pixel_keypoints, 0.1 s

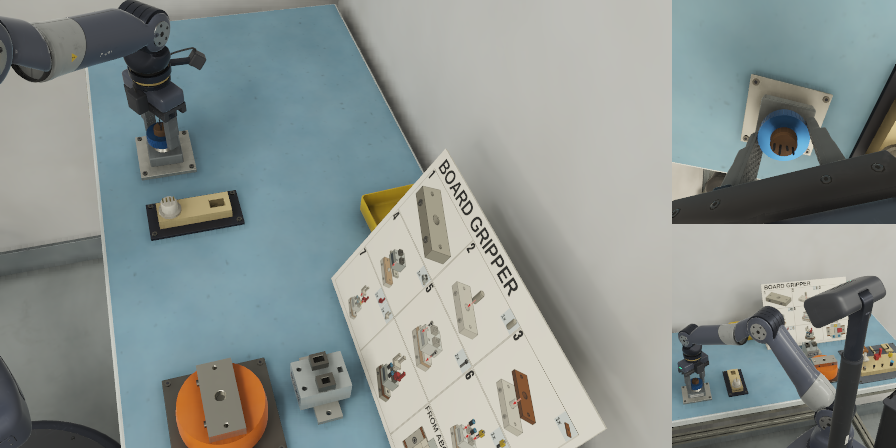R -317 -165 1209, -6 64 76, 74 55 -40, 53. Camera 892, 7 -65 -76

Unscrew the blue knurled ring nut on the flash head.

R316283500316350498338376502
